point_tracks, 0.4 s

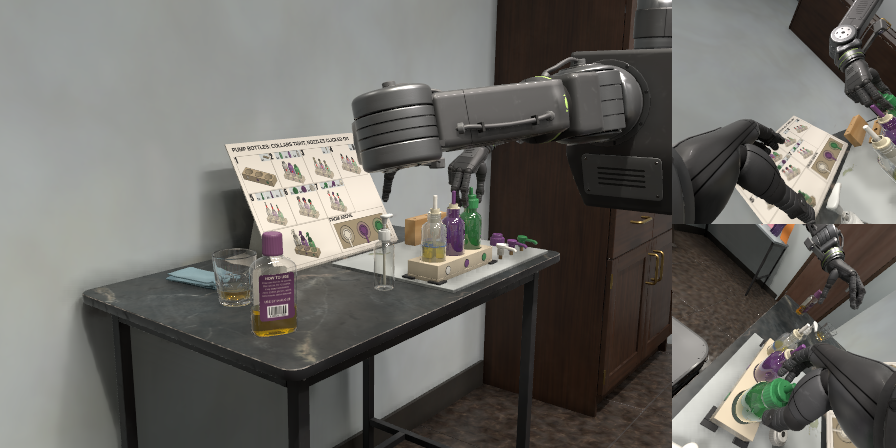R 286 -51 1479, 3 97 23, -71 18 -68, 44, tips 13 11 105, 20 67 105, 5 67 105, -8 34 55, -18 33 50. L 86 -87 1293, -7 62 78, 9 78 -62, 80, tips 13 7 104, 18 -86 105, 3 -85 106, -11 -86 103, -24 -86 87. Base. Camera 397, -1 -98 -20
0: (470.5, 142.4, 1.452)
1: (478.2, 196.7, 1.501)
2: (460.9, 201.3, 1.458)
3: (0.013, 0.011, 0.105)
4: (0.020, 0.067, 0.105)
5: (0.005, 0.067, 0.105)
6: (-0.008, 0.034, 0.055)
7: (-0.018, 0.033, 0.050)
10: (389.4, 129.0, 1.199)
11: (384.9, 196.7, 1.262)
12: (377.6, 156.8, 1.323)
13: (0.013, 0.007, 0.104)
14: (0.018, -0.086, 0.105)
15: (0.003, -0.085, 0.106)
16: (-0.011, -0.086, 0.103)
17: (-0.024, -0.086, 0.087)
base: (0.000, 0.000, 0.000)

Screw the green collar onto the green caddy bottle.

0: (471.1, 141.8, 1.452)
1: (473.6, 196.3, 1.504)
2: (464.8, 200.9, 1.449)
7: (-0.018, 0.033, 0.049)
10: (389.1, 129.3, 1.199)
11: (384.6, 196.8, 1.262)
12: (377.3, 156.9, 1.323)
13: (0.013, 0.007, 0.105)
15: (0.004, -0.086, 0.106)
16: (-0.011, -0.086, 0.102)
17: (-0.023, -0.086, 0.087)
